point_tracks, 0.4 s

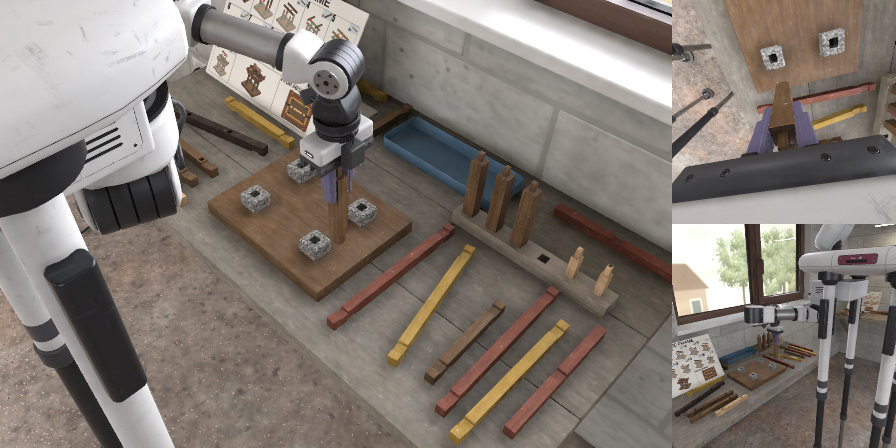R 3 -55 1060, 1 70 71, 72 -50 48, 23. Base. Camera 925, -1 -70 -72
0: (335.9, 129.2, 0.974)
1: (327.0, 195.5, 1.049)
2: (346.3, 182.7, 1.070)
base: (0.000, 0.000, 0.000)

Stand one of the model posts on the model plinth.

0: (308.4, 128.6, 1.006)
1: (306.6, 189.6, 1.086)
2: (315.5, 183.9, 1.096)
